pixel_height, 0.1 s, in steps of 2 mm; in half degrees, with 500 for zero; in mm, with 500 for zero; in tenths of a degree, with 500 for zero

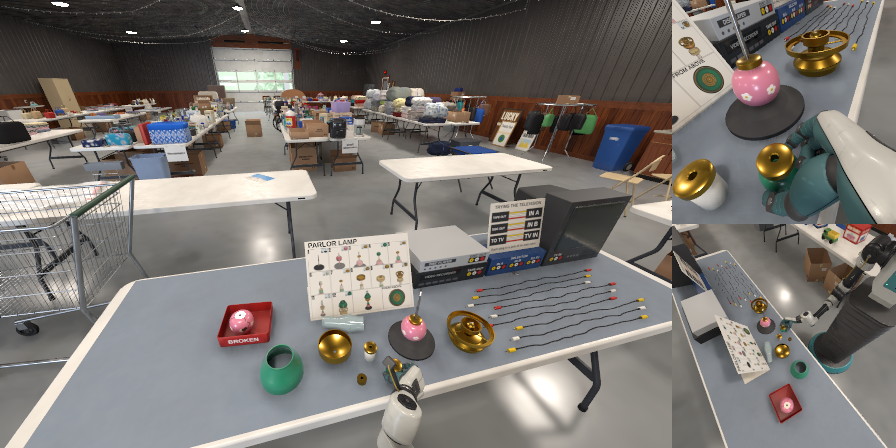R 184 767 481, -29 68 67, 92 0 39, 31, tips 15 15 125, 15 77 126, 6 44 73, -10 41 66, -22 39 59. Base. Camera 1530, 0 47 88, 100 0 0

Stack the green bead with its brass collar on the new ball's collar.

R394368385500500500484t501516498i502484497m500500498r500500497l501501497 B500500500
